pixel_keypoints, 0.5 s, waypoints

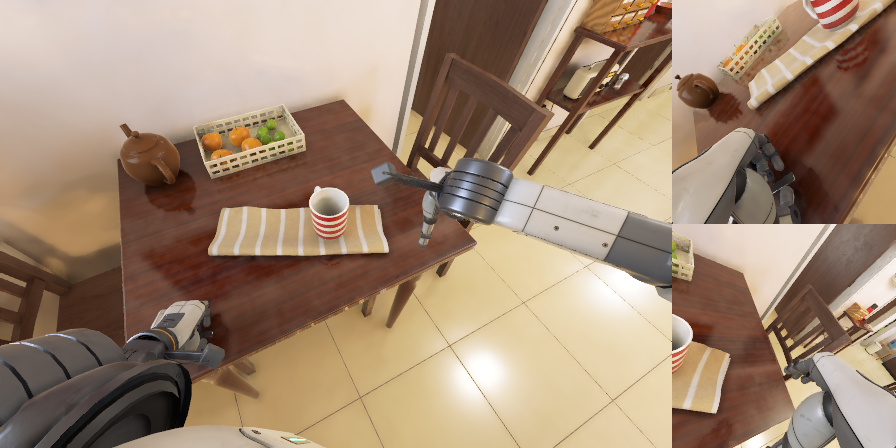R 171 -18 529, 2 54 84, 32 -80 51, 96, tips 15 -12 123, 21 105 124, 4 106 125, -13 107 122, -28 104 102. L -262 222 577, 0 61 79, 8 79 -61, 11, tips 17 -28 106, 18 -65 108, 6 -44 74, -10 -40 66, -21 -39 60. Camera 596, 0 -60 -80

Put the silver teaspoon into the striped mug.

R612416500t500499500i500500500m500500500r500499500l500500500 L345632507369674509372654502t500500500i500500500m500500500l501500500
